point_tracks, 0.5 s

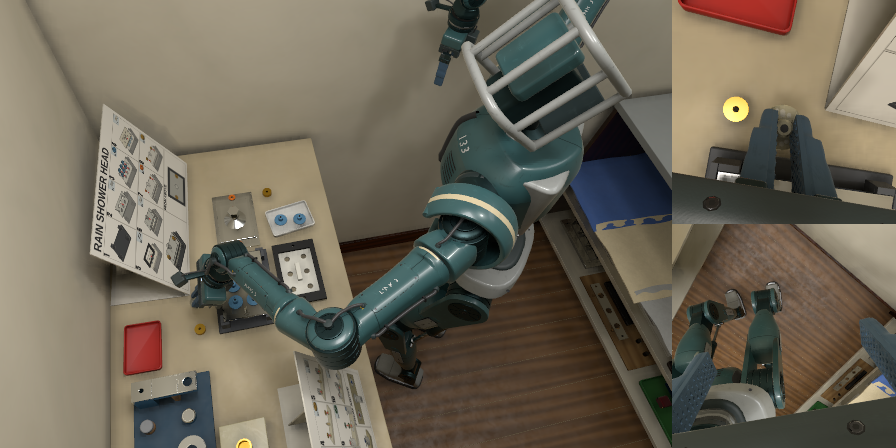R 280 -396 1252, -6 52 85, 46 -75 48, 110. L -323 174 1165, -51 51 69, -20 -85 49, 12. Base. Camera 1195, 6 -52 -85
0: (459.8, 23.8, 1.150)
1: (437.3, 80.7, 1.221)
2: (455.5, 49.9, 1.284)
10: (213.8, 275.1, 1.082)
11: (195.7, 291.7, 1.172)
12: (196.6, 304.2, 1.157)
base: (0.000, 0.000, 0.000)

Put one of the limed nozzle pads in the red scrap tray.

0: (459.7, 23.9, 1.150)
1: (437.2, 80.7, 1.221)
2: (455.4, 50.0, 1.284)
10: (163.5, 302.0, 1.058)
11: (149.1, 317.2, 1.148)
12: (149.1, 328.8, 1.134)
